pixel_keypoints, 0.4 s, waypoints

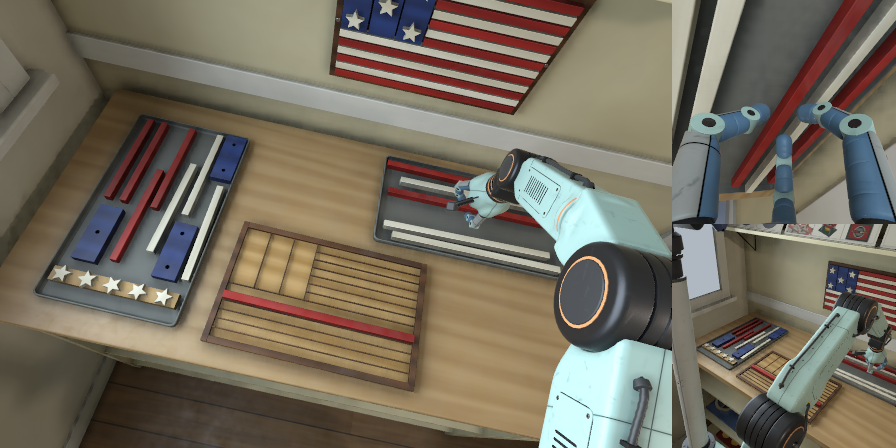R 318 -45 909, -4 16 99, 20 -96 17, 32, tips 0 -24 146, 20 12 146, -21 12 147. Base. Camera 1647, 10 -46 -88

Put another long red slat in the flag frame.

R657450512633486510637451511t500500500i501500500m500500500 B500500500
